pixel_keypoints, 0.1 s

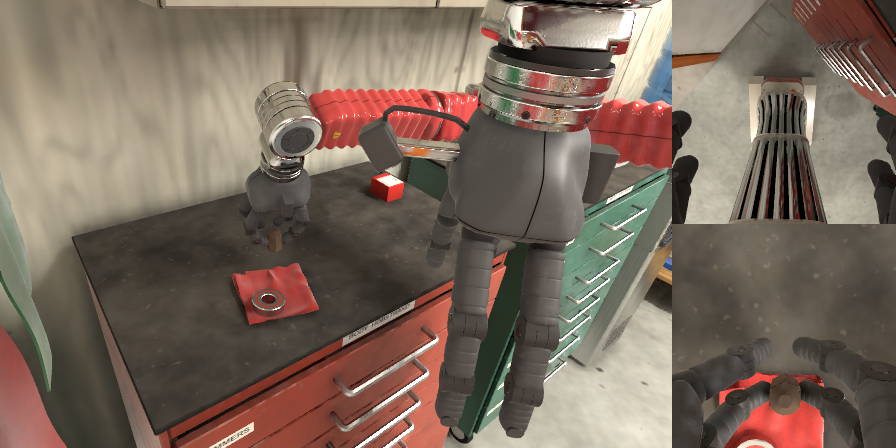R -108 9 730, -20 59 78, 93 -14 35, 13, tips 19 -15 147, 18 14 147, -18 17 147, -18 -16 147. L 94 67 310, -7 85 53, 14 -52 84, 126, tips 18 74 147, 18 -74 147, -18 -74 147, -18 74 147. Camera 479, 7 -85 -53

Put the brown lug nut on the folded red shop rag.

R422457458406530462429525465t500500500i500500500m500488495r500513495 L678407499
